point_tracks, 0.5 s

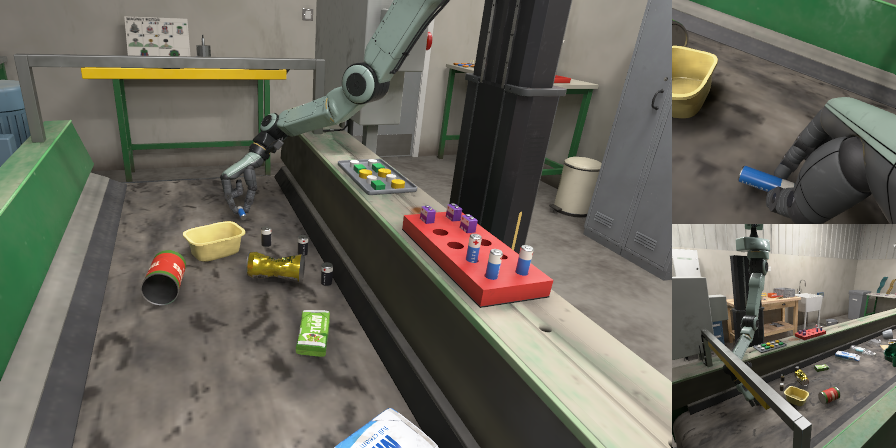R -280 -48 1430, 6 99 9, -95 8 -29, 3, tips 19 40 149, 21 70 150, 8 54 76, -14 52 67. Base. Camera 590, 5 -91 -41
0: (236.1, 165.4, 1.419)
1: (243.2, 206.3, 1.434)
2: (235.3, 206.9, 1.427)
3: (0.019, 0.040, 0.149)
4: (0.021, 0.070, 0.150)
5: (0.008, 0.054, 0.076)
6: (-0.014, 0.052, 0.067)
base: (0.000, 0.000, 0.000)

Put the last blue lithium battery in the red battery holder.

0: (235.8, 159.7, 1.412)
1: (242.4, 200.9, 1.426)
2: (235.5, 201.4, 1.421)
3: (0.021, 0.058, 0.143)
4: (0.024, 0.053, 0.144)
